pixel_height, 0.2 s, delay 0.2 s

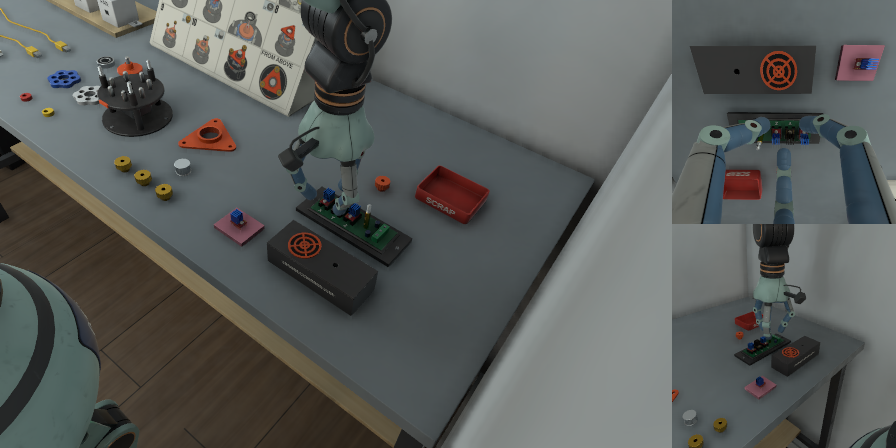R 26 473 507, 0 100 0, -39 0 92, 41, tips 0 -27 147, 25 14 147, -25 15 147. Base. Camera 565, 5 73 69, 100 -7 0

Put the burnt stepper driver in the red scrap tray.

R345176084500500500487t500506499i493496498m508495498 B500500500
